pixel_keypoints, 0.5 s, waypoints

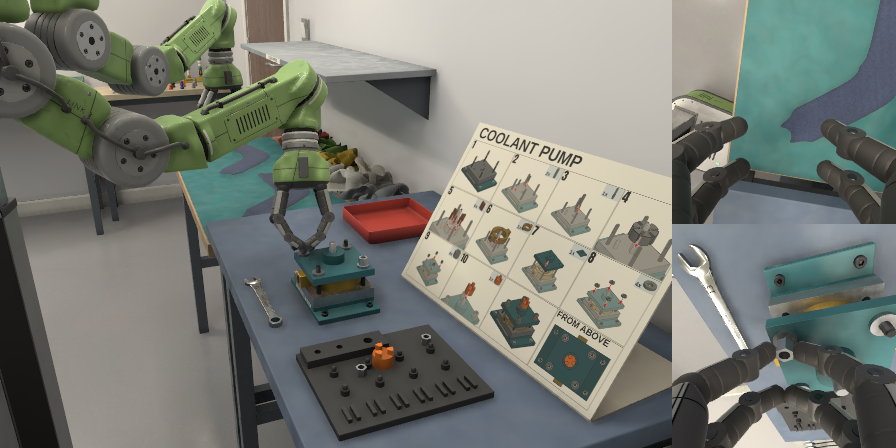R -53 31 941, 3 100 0, 99 -3 14, 11, tips 19 -12 146, 18 14 146, -18 7 144, -18 -7 144. L -276 -252 1447, 1 93 38, 86 -20 47, 55, tips 19 35 146, 18 -36 146, -18 -35 147, -18 35 146. Base. Camera 481, -1 -93 -38

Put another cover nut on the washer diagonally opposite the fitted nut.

R448422486468530494479519519t500497499i500502500m500501500r500498500 L386277500t500500500i500499500m500500500r500500500 B500500500
